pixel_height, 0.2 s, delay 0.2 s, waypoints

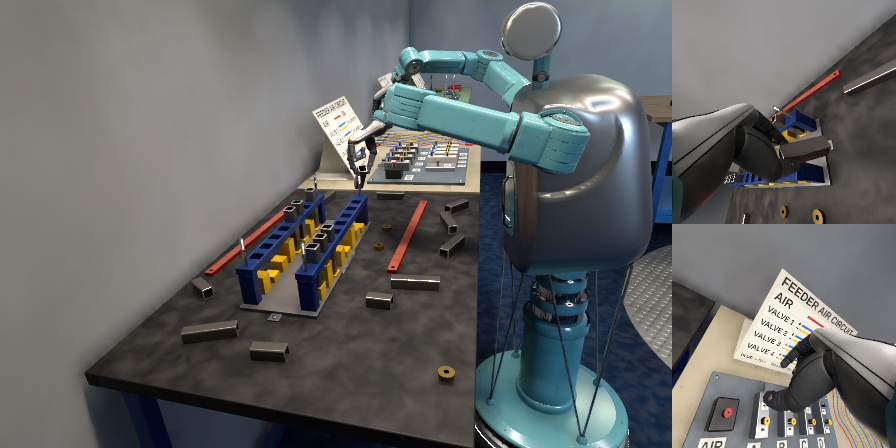R 154 280 1576, 0 100 0, -74 0 68, 28, tips 15 17 124, 15 76 125, 7 44 74. L 44 346 1194, -6 97 -25, 98 11 18, 10, tips 15 -29 124, 15 -63 125, 6 -45 63. Base. Camera 502, -3 39 92, 100 8 0

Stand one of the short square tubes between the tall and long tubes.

R384119222499500500499t500500500i501500500m500500500 L334163195485518512490t504468487i506529487m500500500 B500500500
